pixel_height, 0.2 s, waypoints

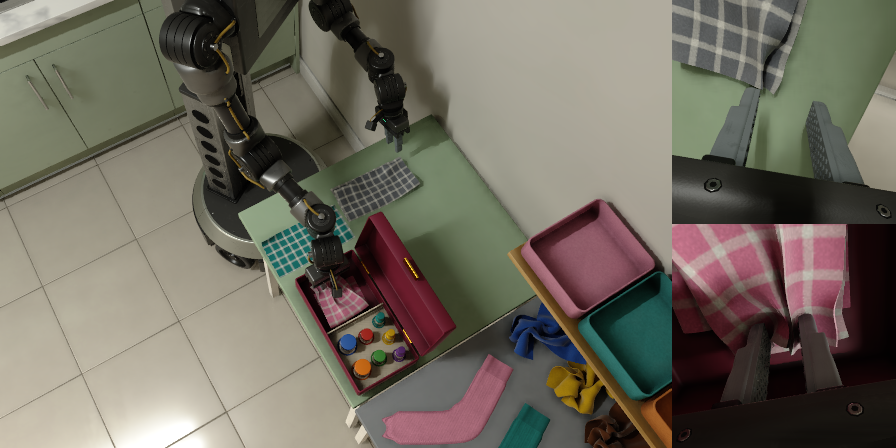R 36 1732 586, 3 100 -5, -86 0 -51, 23. L 232 1691 1009, 16 95 -26, -50 31 81, 36. Base. Camera 1753, 3 91 40, 100 -3 0

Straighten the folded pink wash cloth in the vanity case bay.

R327281020501500500494 L393143062 B500500500
